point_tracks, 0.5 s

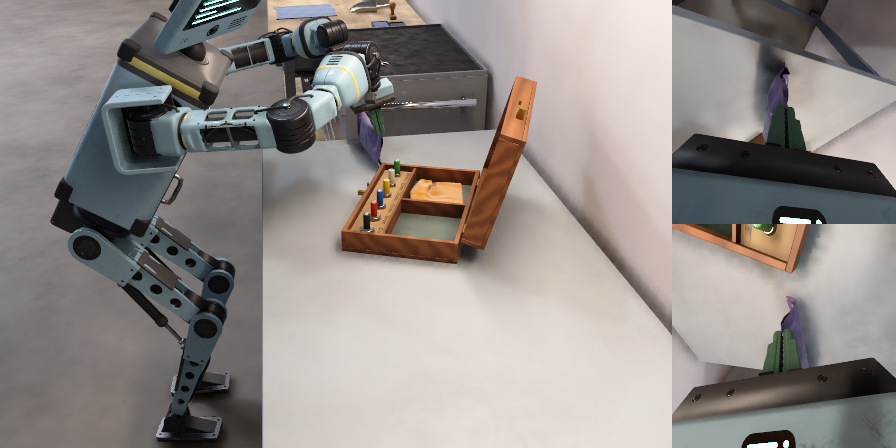R 112 -249 1914, 25 78 58, -93 35 -7, 2. L 61 -344 2101, 34 93 12, 93 -35 8, 2. Base. Camera 794, -4 -88 -47
0: (367.8, 86.8, 1.845)
1: (381.8, 126.1, 1.915)
2: (374.1, 129.0, 1.913)
10: (342.0, 62.7, 2.086)
11: (359.8, 101.6, 2.102)
12: (352.7, 104.1, 2.100)
base: (0.000, 0.000, 0.000)

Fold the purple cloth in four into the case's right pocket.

0: (354.8, 100.8, 1.850)
1: (371.5, 138.0, 1.921)
2: (364.7, 141.2, 1.920)
10: (327.3, 75.7, 2.091)
11: (347.7, 113.0, 2.107)
12: (341.4, 115.9, 2.106)
